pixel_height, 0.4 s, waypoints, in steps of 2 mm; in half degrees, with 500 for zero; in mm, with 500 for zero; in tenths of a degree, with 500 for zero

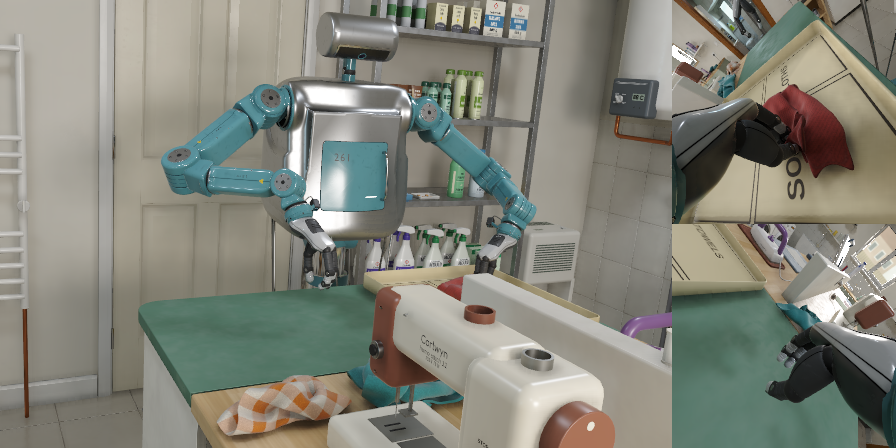R -6 460 1508, 0 100 0, 67 0 -74, 36, tips 15 21 124, 21 72 126, 4 72 126. L 438 530 1808, 0 100 0, 69 0 73, 0, tips 20 -40 124, 24 -56 125, 7 -47 124. Base. Camera 1417, 2 21 98, 100 -7 0

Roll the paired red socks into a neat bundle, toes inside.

R317279479500501500499t500500500i500501500m500500500 L484283444500500500507t495511500i498489499m498481501 B500500500
